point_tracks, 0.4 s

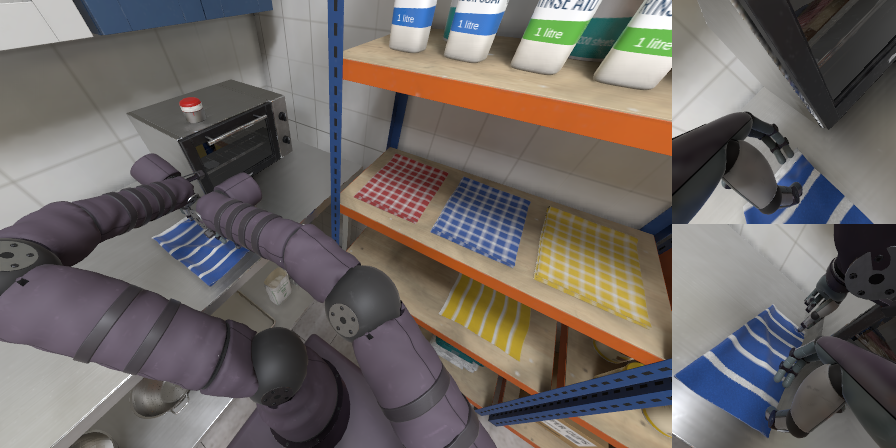R -312 52 722, 0 68 73, -85 -39 35, 34, tips 15 17 140, 24 66 141, 6 66 141, -9 32 70, -22 32 63. L -493 -37 804, 0 68 73, 66 55 -51, 34, tips 15 -17 140, 24 -67 141, 6 -66 141, -9 -32 70, -22 -32 62. Camera 1000, 0 -68 -74
0: (216.3, 211.8, 0.634)
1: (237.0, 244.3, 0.712)
2: (224.4, 236.8, 0.732)
3: (0.015, 0.017, 0.140)
4: (0.024, 0.066, 0.141)
5: (0.006, 0.066, 0.141)
6: (-0.009, 0.032, 0.070)
7: (-0.022, 0.032, 0.063)
10: (168.8, 183.1, 0.716)
11: (189.9, 216.2, 0.790)
12: (184.1, 207.7, 0.818)
13: (0.015, -0.017, 0.140)
14: (0.024, -0.067, 0.141)
15: (0.006, -0.066, 0.141)
16: (-0.009, -0.032, 0.070)
17: (-0.022, -0.032, 0.062)

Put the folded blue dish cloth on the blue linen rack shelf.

0: (218.0, 218.5, 0.648)
1: (238.1, 249.6, 0.727)
2: (225.6, 242.2, 0.746)
5: (0.006, 0.067, 0.141)
6: (-0.009, 0.032, 0.071)
10: (172.9, 189.0, 0.732)
11: (193.0, 221.2, 0.805)
12: (188.0, 212.3, 0.834)
14: (0.024, -0.068, 0.141)
15: (0.006, -0.067, 0.141)
17: (-0.022, -0.032, 0.061)
